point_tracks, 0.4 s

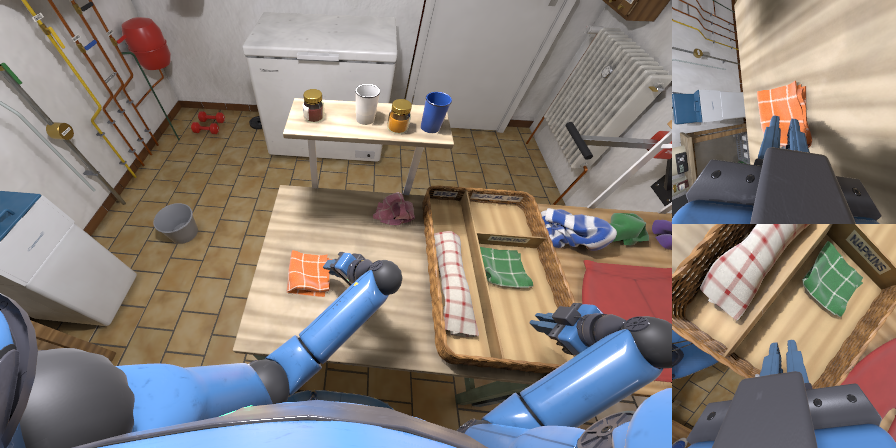R 475 229 677, -11 20 97, 72 -66 21, 12. L -13 123 825, -53 3 84, 64 67 38, 14. Base. Head 6 54. Camera 817, 0 -58 -81
0: (589.6, 330.1, 0.560)
1: (536.1, 326.9, 0.674)
2: (544.0, 316.8, 0.680)
10: (355.6, 271.2, 0.724)
11: (334.2, 270.2, 0.831)
12: (326.4, 262.7, 0.818)
base: (0.000, 0.000, 0.000)
head: (0.100, 0.946)

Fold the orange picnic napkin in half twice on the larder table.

0: (589.6, 330.0, 0.560)
1: (536.1, 326.8, 0.674)
2: (544.1, 316.7, 0.680)
10: (347.3, 263.4, 0.704)
11: (331.3, 266.6, 0.815)
12: (324.1, 257.1, 0.809)
